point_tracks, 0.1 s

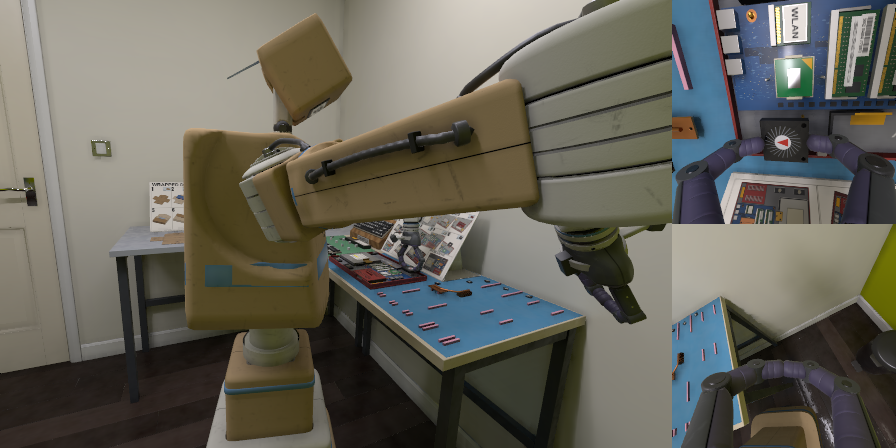R 395 121 443, 56 72 41, 0 49 -87, 0, tips 0 -6 129, 0 4 129. L 279 172 1153, 1 99 10, -42 -8 90, 43, tips 0 32 131, 0 -28 131. Base. Camera 400, 4 -98 -19
0: (591.6, 249.7, 0.394)
1: (603.9, 301.9, 0.452)
2: (614.7, 312.0, 0.435)
3: (0.000, -0.006, 0.129)
4: (0.000, 0.004, 0.129)
10: (409.8, 237.2, 1.141)
11: (404.2, 267.1, 1.181)
12: (415.0, 270.8, 1.124)
13: (0.000, 0.032, 0.131)
14: (0.000, -0.028, 0.131)
base: (0.000, 0.000, 0.000)

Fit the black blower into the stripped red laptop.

0: (591.3, 249.5, 0.394)
1: (603.6, 301.7, 0.452)
2: (614.4, 311.8, 0.435)
3: (0.000, 0.010, 0.117)
4: (0.000, -0.020, 0.109)
10: (408.4, 237.8, 1.142)
11: (404.7, 268.3, 1.174)
12: (412.9, 270.9, 1.130)
13: (0.000, 0.026, 0.129)
14: (0.000, -0.017, 0.125)
